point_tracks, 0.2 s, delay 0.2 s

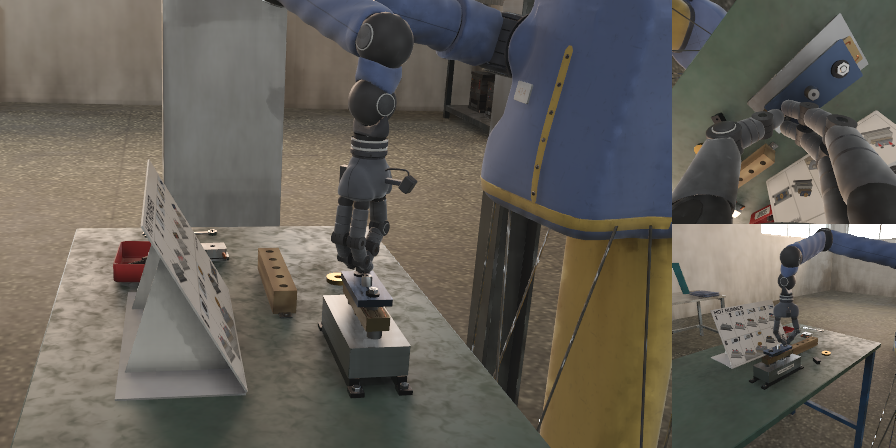R 43 59 1374, -5 96 28, -55 20 -81, 0, tips 0 -12 176, 15 6 176, -15 6 177. Base. Camera 604, 5 -96 -29
0: (365.4, 188.5, 1.341)
1: (363.8, 256.8, 1.382)
2: (357.5, 259.6, 1.366)
3: (0.000, -0.012, 0.176)
4: (0.015, 0.006, 0.176)
5: (-0.015, 0.006, 0.177)
base: (0.000, 0.000, 0.000)

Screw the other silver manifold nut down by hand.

0: (365.3, 189.1, 1.340)
1: (366.6, 256.3, 1.389)
2: (354.6, 261.6, 1.359)
3: (0.000, -0.020, 0.177)
4: (0.015, 0.020, 0.178)
5: (-0.015, 0.019, 0.178)
